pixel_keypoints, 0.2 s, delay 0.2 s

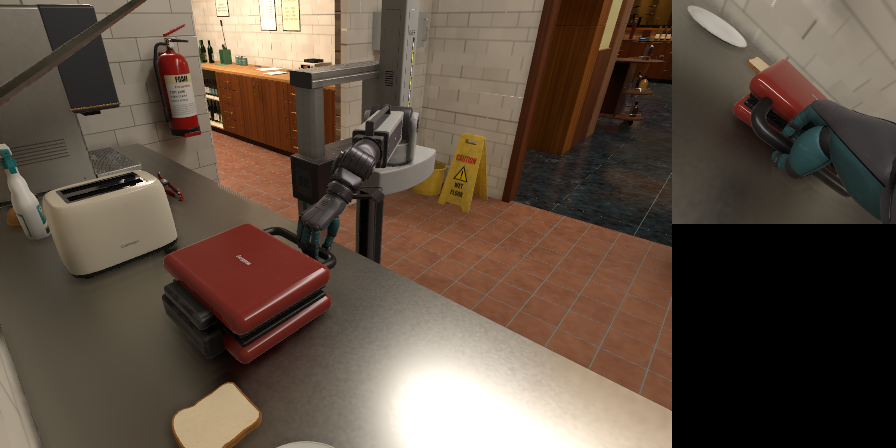R -40 70 888, -12 93 35, -69 17 -70, 11, tips 15 36 122, 21 63 123, 4 60 123, -13 63 119, -28 65 108. Camera 1480, -1 -88 -47

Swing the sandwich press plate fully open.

R488444477482520469476523477t501512495i499494499m500496499r500499500l500498500
